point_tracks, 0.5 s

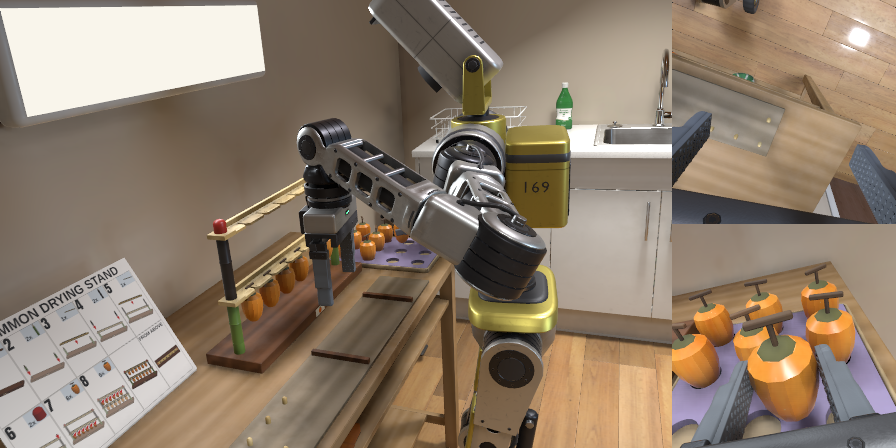R 213 16 1911, -88 20 42, 35 -32 88, 49. L 3 84 890, 9 95 31, -29 32 -90, 110. Base. Camera 1489, -9 -95 -31
0: (436.4, 220.5, 1.860)
1: (398.2, 231.7, 1.880)
2: (403.5, 224.6, 1.941)
10: (329.3, 202.4, 0.852)
11: (323.5, 297.8, 0.831)
12: (348.4, 262.1, 0.948)
base: (0.000, 0.000, 0.000)

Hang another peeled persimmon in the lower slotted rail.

0: (420.3, 227.9, 1.758)
1: (380.2, 238.8, 1.785)
2: (387.0, 231.4, 1.842)
